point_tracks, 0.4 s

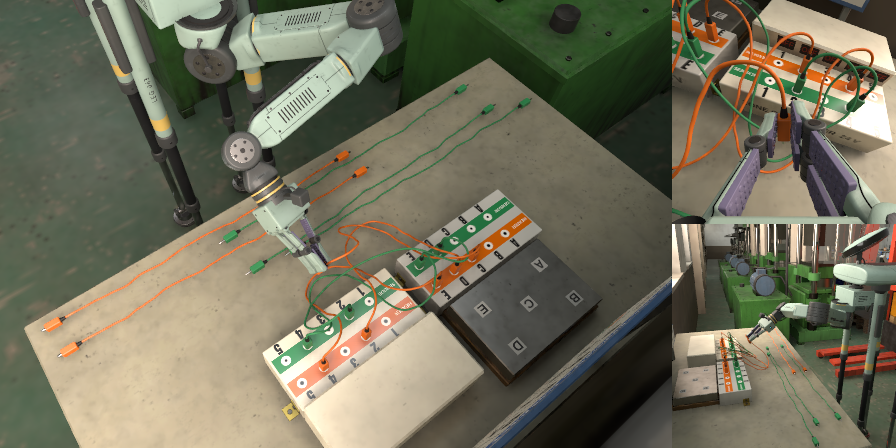R -33 68 1000, 56 80 21, -60 56 -57, 13. Base. Camera 1009, 1 -52 -86
0: (280.7, 207.7, 0.975)
1: (323.0, 254.1, 1.009)
2: (312.2, 264.7, 0.990)
base: (0.000, 0.000, 0.000)

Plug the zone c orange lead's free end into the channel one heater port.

0: (288.9, 208.4, 1.004)
1: (330.5, 256.8, 1.003)
2: (322.5, 262.8, 0.994)
